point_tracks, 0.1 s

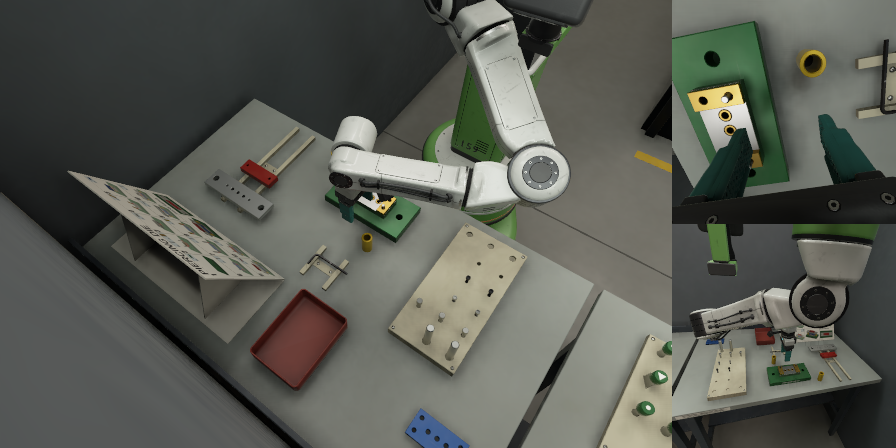R 50 -44 1090, 6 53 85, -61 69 -39, 66. Base. Camera 993, -6 -53 -85
0: (355.2, 172.8, 0.988)
1: (367.0, 192.2, 1.106)
2: (345.5, 217.0, 1.073)
base: (0.000, 0.000, 0.000)

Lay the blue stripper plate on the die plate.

0: (355.2, 172.6, 0.988)
1: (366.9, 192.1, 1.107)
2: (345.5, 216.9, 1.073)
base: (0.032, 0.021, 0.001)
